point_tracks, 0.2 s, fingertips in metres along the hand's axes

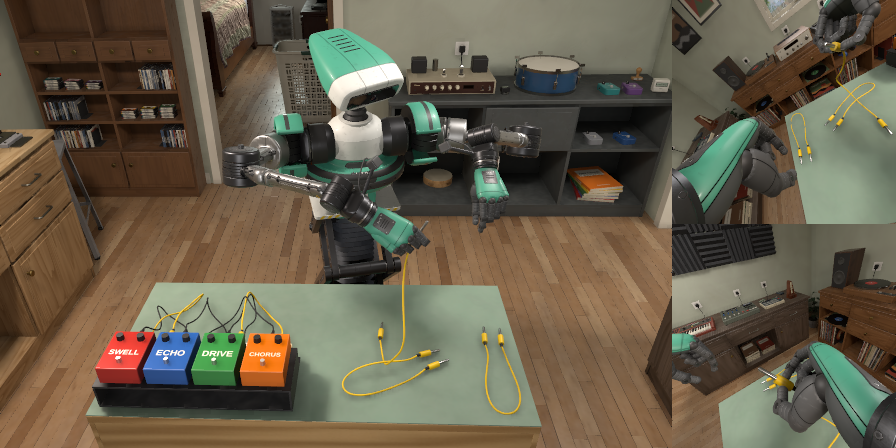R 186 37 1238, 58 36 73, 62 40 -68, 2, tips 17 33 107, 18 57 108, 6 45 63, -10 42 57, -22 41 51. L 354 0 1364, -5 90 44, -8 -44 89, 14, tips 15 -27 124, 15 -67 125, 7 -44 74, -10 -40 66, -21 -39 60. Base. Camera 992, -3 -85 -53
0: (390.7, 219.8, 1.150)
1: (413.8, 237.1, 1.246)
2: (420.9, 241.3, 1.231)
3 thumb: (0.017, 0.033, 0.107)
4 index: (0.018, 0.057, 0.108)
5 middle: (0.006, 0.045, 0.063)
6 ring: (-0.010, 0.042, 0.057)
7 little: (-0.022, 0.041, 0.051)
10: (485.5, 177.9, 1.311)
11: (475.3, 219.9, 1.379)
12: (479.5, 225.9, 1.349)
13 thumb: (0.015, -0.027, 0.124)
14 index: (0.015, -0.067, 0.125)
15 middle: (0.007, -0.044, 0.074)
16 ring: (-0.010, -0.040, 0.066)
17 little: (-0.021, -0.039, 0.060)
base: (0.000, 0.000, 0.000)

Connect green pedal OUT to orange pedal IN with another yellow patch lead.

0: (384.0, 199.5, 1.127)
1: (415.8, 214.4, 1.214)
2: (421.6, 218.3, 1.199)
3 thumb: (0.018, 0.039, 0.104)
4 index: (0.020, 0.048, 0.103)
5 middle: (0.007, 0.045, 0.062)
6 ring: (-0.011, 0.042, 0.057)
7 little: (-0.022, 0.042, 0.050)
10: (485.4, 186.1, 1.310)
11: (471.1, 227.1, 1.379)
12: (476.0, 234.0, 1.346)
13 thumb: (0.015, -0.024, 0.124)
14 index: (0.015, -0.070, 0.125)
15 middle: (0.006, -0.043, 0.074)
